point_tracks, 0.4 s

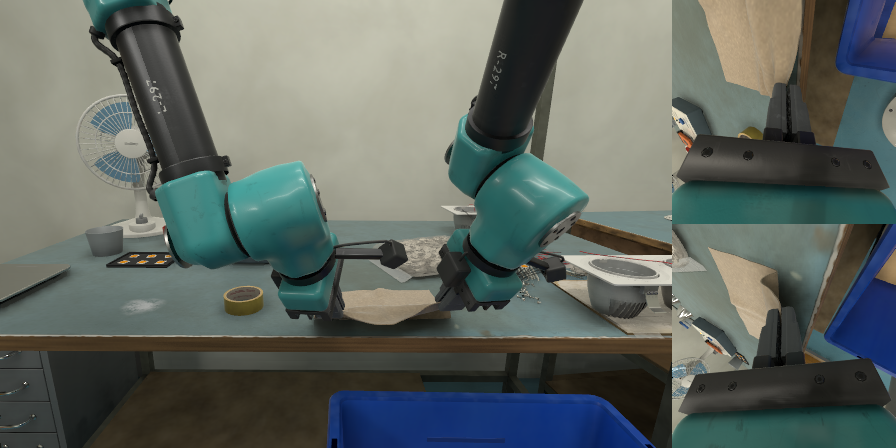R 167 110 504, -22 69 69, 20 72 -66, 2. L -10 113 479, 23 68 70, -18 74 -65, 2. Camera 277, 1 -97 -23
0: (495.2, 245.3, 0.421)
1: (447.5, 292.3, 0.511)
2: (453.8, 305.4, 0.497)
10: (302.0, 251.4, 0.395)
11: (326.3, 312.6, 0.472)
12: (329.4, 298.4, 0.486)

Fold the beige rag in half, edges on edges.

0: (488.8, 232.7, 0.437)
1: (445.0, 285.3, 0.521)
2: (451.0, 296.6, 0.507)
10: (303.0, 237.2, 0.410)
11: (326.4, 303.4, 0.481)
12: (329.7, 288.8, 0.498)
